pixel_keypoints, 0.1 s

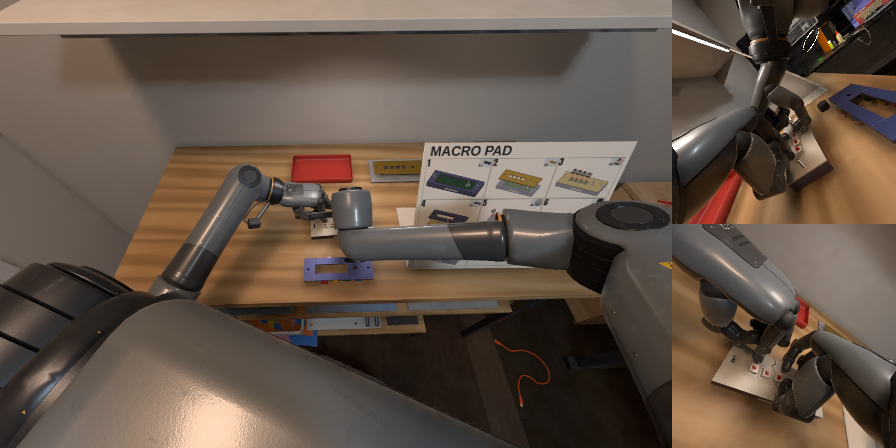R 19 1 691, -3 59 80, 12 -80 59, 3, tips 18 33 105, 25 61 106, 6 44 72, -13 40 64. L -35 -18 694, 41 47 78, -91 31 28, 0, tips 23 -43 81, 24 -48 124, 6 -44 75, -13 -41 67. Head 22 56. Camera 596, 0 -56 -83

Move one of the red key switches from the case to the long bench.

R512454501509505500510491506t499495502i500504502m500500503r500500503 L464452507483492506490489506t500500500i500495501m500500501r500500500
